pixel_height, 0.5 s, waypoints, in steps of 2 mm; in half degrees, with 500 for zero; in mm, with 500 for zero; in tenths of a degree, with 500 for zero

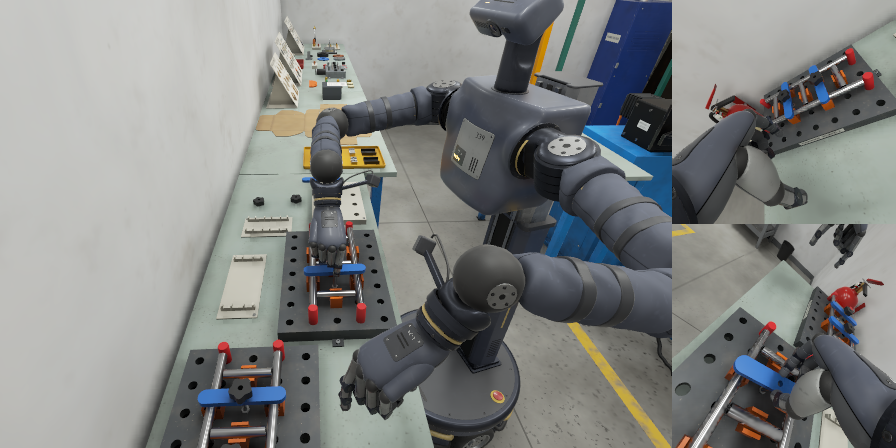R 5 550 628, 0 100 0, 7 0 -100, 10, tips 14 30 124, 16 63 125, 7 45 62, -10 43 56, -22 42 51. L 64 472 283, 0 100 0, 95 0 30, 54, tips 15 0 124, 15 -94 126, 6 -43 74, -10 -40 66, -22 -39 59. Base. Camera 1504, 1 57 82, 100 -1 0

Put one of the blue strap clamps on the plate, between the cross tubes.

R334270471500505500490t501507498i501494498m500500500r500499501l501500500 L378392516500500500499t500500500i500500500m500500499r500500500l500500499 B500500500
